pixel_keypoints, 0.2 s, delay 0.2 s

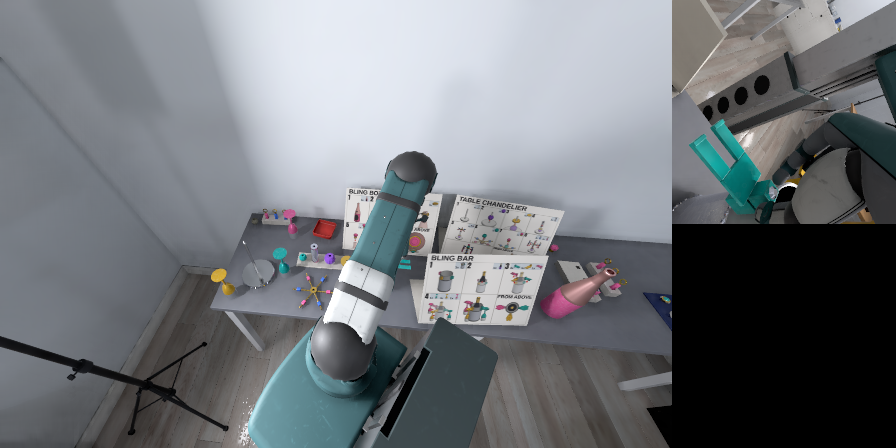R 200 129 914, -32 63 71, -8 73 -68, 12, tips 16 27 125, 17 64 126, 7 45 63. Base. Head -52 49. Camera 993, 0 -66 -75

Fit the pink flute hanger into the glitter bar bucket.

R575509457555531467556546460t499497500i498506500m499498511 B500500500
